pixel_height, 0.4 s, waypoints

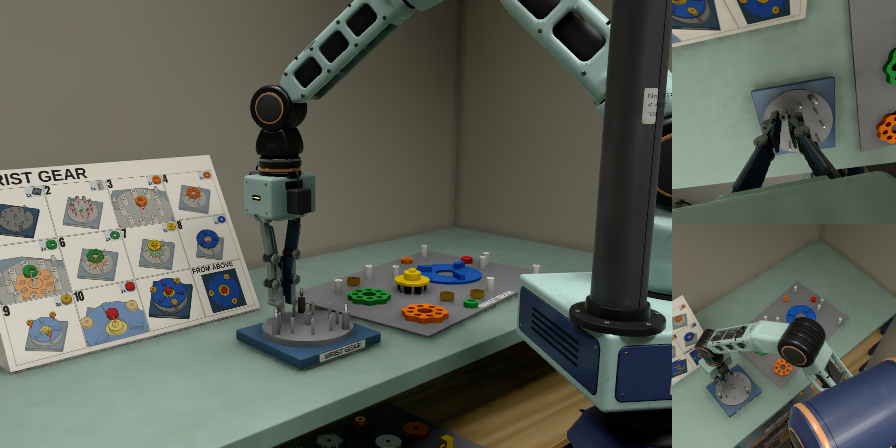R -83 308 1016, 0 100 -1, 68 0 74, 13. Base. Camera 386, 0 19 98, 100 0 0

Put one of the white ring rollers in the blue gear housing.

R280299065500500500497 B500500500
